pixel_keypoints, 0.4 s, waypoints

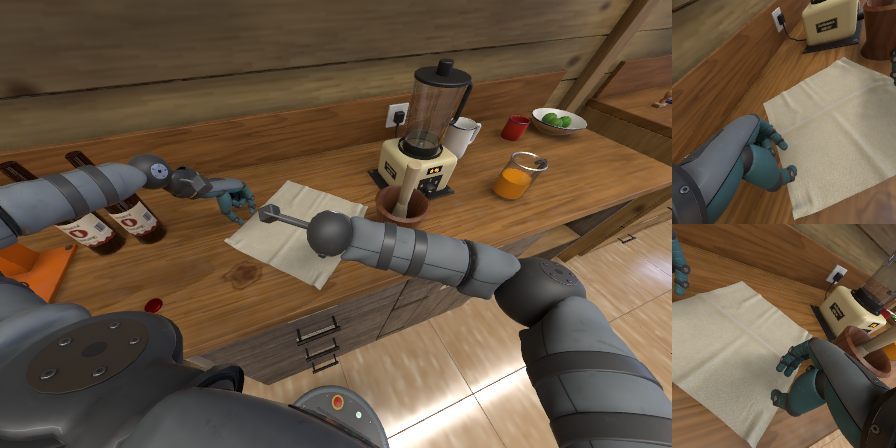R -23 51 525, -15 61 78, 28 -73 63, 27, tips 15 25 124, 24 67 125, 6 68 125, -10 40 66, -22 39 60. L -237 -23 589, 18 71 68, -45 68 -58, 15, tips 15 -26 124, 15 -68 125, 7 -43 74, -10 -40 66, -22 -40 59. Camera 489, 0 -65 -76

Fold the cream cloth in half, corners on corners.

R510453613497514594503492596t500500500i501500500m500500500r500500500l501501500 L411408593426471578435457583t500500500i501499500m500500499r500500500l500500500
